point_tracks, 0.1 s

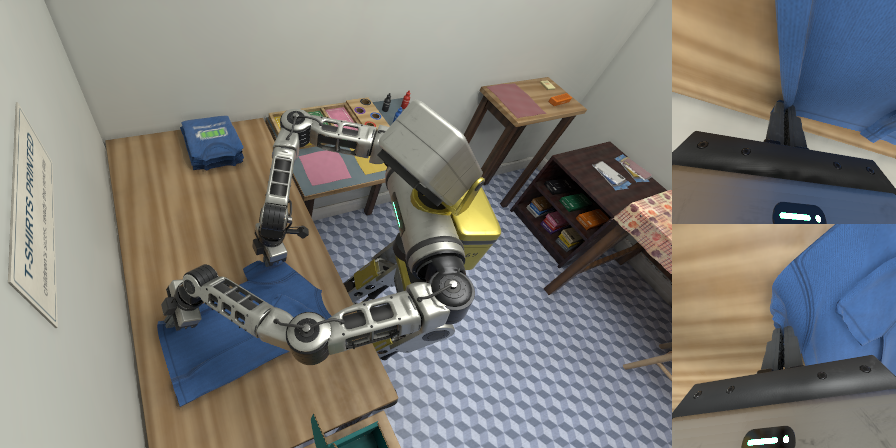R -193 105 1112, -21 58 79, 46 77 -45, 4. L -423 249 1000, -57 58 58, 40 81 -42, 4. Base. Camera 1028, 15 -61 -78
0: (270.3, 236.6, 1.017)
1: (265.5, 256.4, 1.117)
2: (268.7, 263.3, 1.107)
10: (186.1, 298.4, 0.931)
11: (170.5, 324.7, 0.995)
12: (168.5, 316.3, 1.005)
base: (0.000, 0.000, 0.000)

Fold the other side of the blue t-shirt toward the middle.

0: (273.9, 238.3, 0.995)
1: (268.2, 258.3, 1.095)
2: (271.1, 264.5, 1.086)
10: (186.8, 302.1, 0.920)
11: (170.7, 325.9, 0.988)
12: (169.0, 318.3, 0.996)
